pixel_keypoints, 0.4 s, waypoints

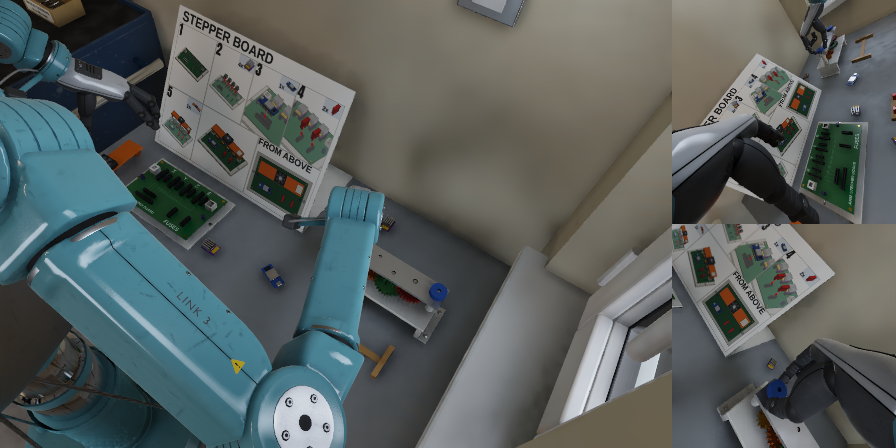R 24 17 806, -7 58 81, 27 -77 57, 13, tips 15 27 124, 15 66 125, 7 45 63. L -389 -174 834, -7 58 81, -95 22 -24, 96, tips 15 12 123, 21 -106 124, 4 -106 125. Base. Camera 786, 7 -58 -81

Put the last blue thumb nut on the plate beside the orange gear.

R520449503511521507514508498t501510498i502491498m500500500
